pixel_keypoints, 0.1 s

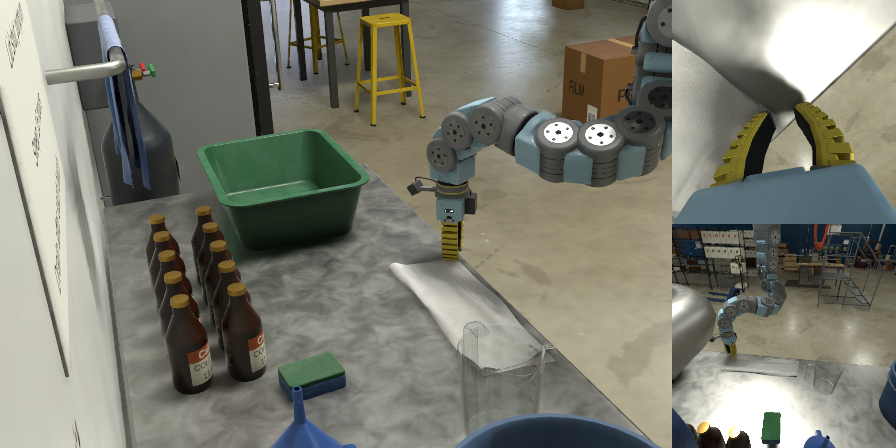R 240 59 1691, 7 91 41, 29 -41 86, 29. Base. Camera 783, -7 -91 -42

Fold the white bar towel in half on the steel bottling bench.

R615450493611540492618521496 B500500500
